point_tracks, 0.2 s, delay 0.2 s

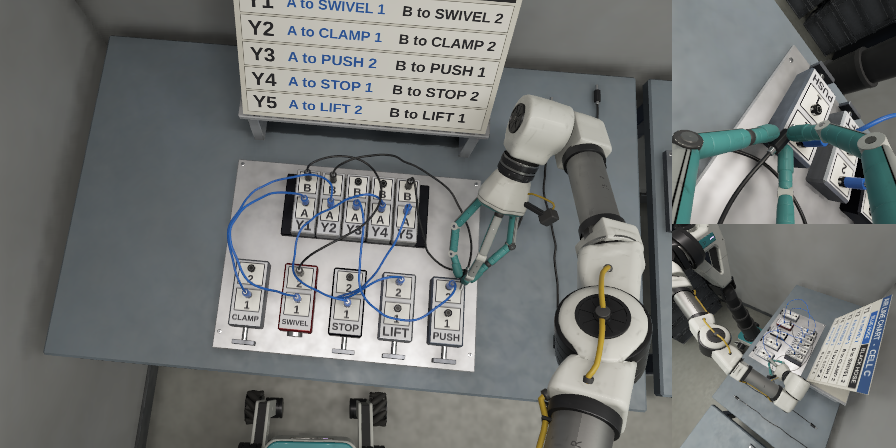R 229 92 1037, -27 84 47, -93 -10 -36, 10, tips 0 -12 199, 8 5 199, -10 8 199. Base. Camera 1083, -1 -24 -97
0: (492.5, 217.3, 0.981)
1: (472.5, 275.6, 1.042)
2: (458.0, 274.4, 1.031)
3: (0.000, -0.012, 0.199)
4: (0.008, 0.005, 0.199)
5: (-0.010, 0.008, 0.199)
base: (0.000, 0.000, 0.000)

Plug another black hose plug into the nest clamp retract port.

0: (491.9, 218.0, 0.986)
1: (473.3, 276.1, 1.048)
2: (456.4, 274.7, 1.036)
3: (0.000, -0.015, 0.199)
4: (0.011, 0.007, 0.199)
5: (-0.013, 0.009, 0.199)
